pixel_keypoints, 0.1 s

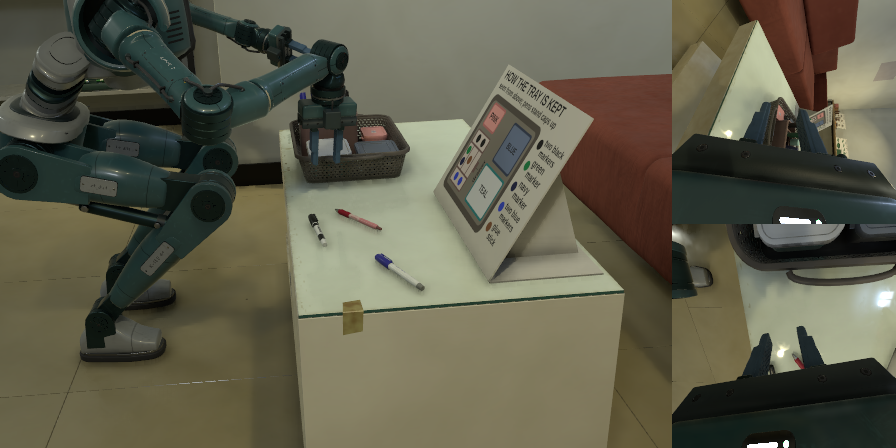R -21 -137 1619, -4 89 46, 96 -10 27, 36. L -70 -446 2141, 86 42 -30, 1 -60 -80, 38. Base. Camera 988, -4 -92 -38

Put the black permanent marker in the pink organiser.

R483326486471417476498414475 L437231500 B500500500
